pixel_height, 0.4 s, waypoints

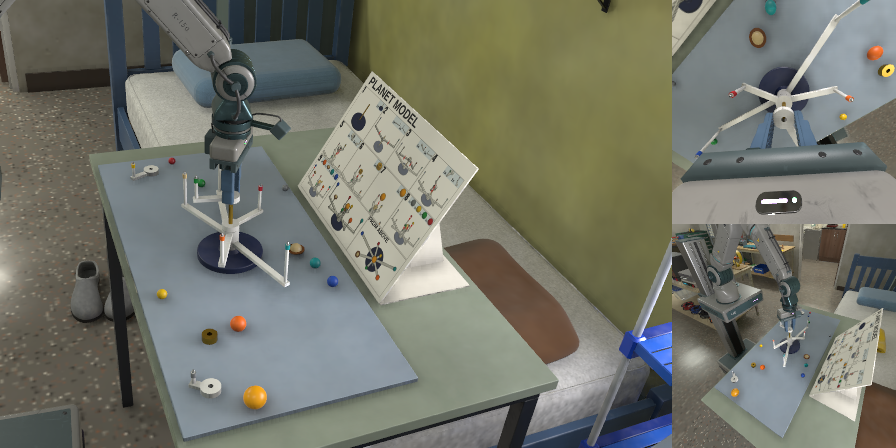R -125 715 1147, 0 100 0, -17 0 -99, 29. Base. Camera 865, 5 56 83, 100 -9 0

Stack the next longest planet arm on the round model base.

R230194144500500500490 B500500500
